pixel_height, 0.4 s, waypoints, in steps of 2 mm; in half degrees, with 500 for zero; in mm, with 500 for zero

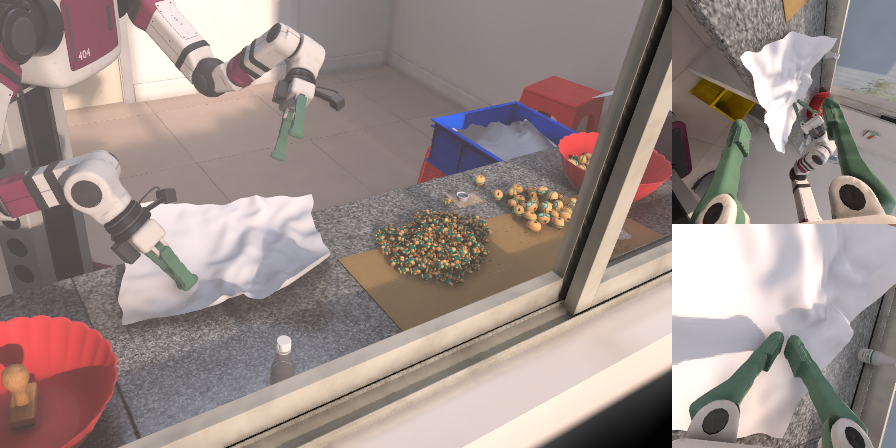R -197 663 796, 62 78 -4, 55 -47 -69, 4. L -52 550 1087, -11 55 -83, 34 -77 -55, 90. Camera 1433, 4 56 83, 100 -8 0

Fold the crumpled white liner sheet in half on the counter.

R189265384500495500503 L287142442
